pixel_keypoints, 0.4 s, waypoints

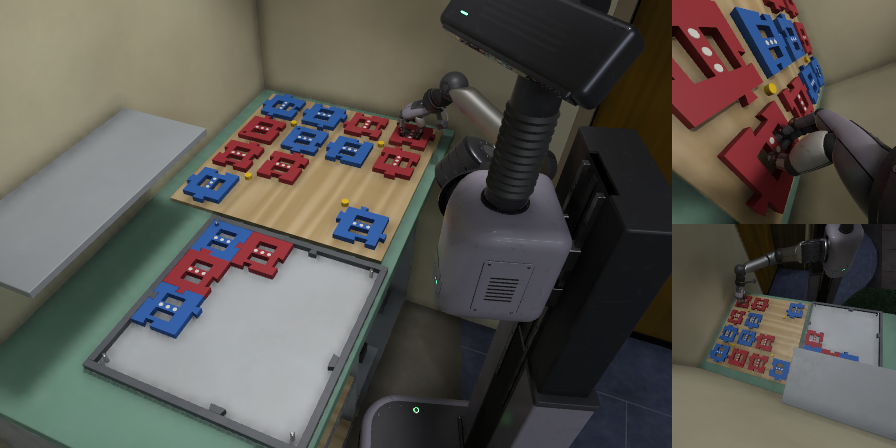R 206 -247 1434, 7 60 80, -92 -26 28, 11, tips 12 27 104, 20 51 105, 5 51 105, -8 34 51. Base. Camera 1655, 0 -73 -69

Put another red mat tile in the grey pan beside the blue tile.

R570302482572356485565354482t502516495i499492498m499493497r500500498
